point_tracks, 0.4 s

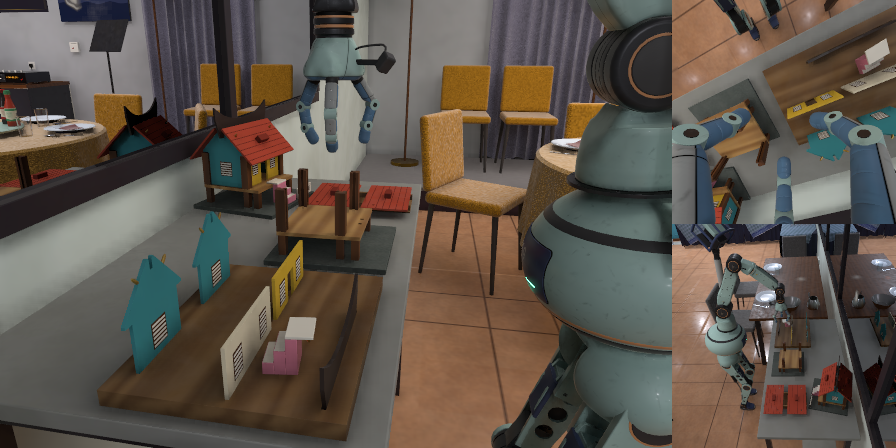R -2 -137 789, 1 94 34, -91 15 -39, 73, tips 0 -51 146, 36 21 147, -36 21 147. Base. Camera 388, 0 -94 -33
0: (333.2, 56.9, 0.748)
1: (359.9, 134.4, 0.807)
2: (306.5, 139.1, 0.771)
3: (0.000, -0.051, 0.146)
4: (0.036, 0.021, 0.147)
5: (-0.036, 0.021, 0.147)
base: (0.000, 0.000, 0.000)

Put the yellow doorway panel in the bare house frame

0: (298.7, 121.0, 0.741)
1: (318.9, 198.6, 0.779)
2: (282.8, 198.0, 0.783)
3: (0.000, -0.032, 0.147)
4: (0.019, 0.011, 0.147)
5: (-0.019, 0.011, 0.147)
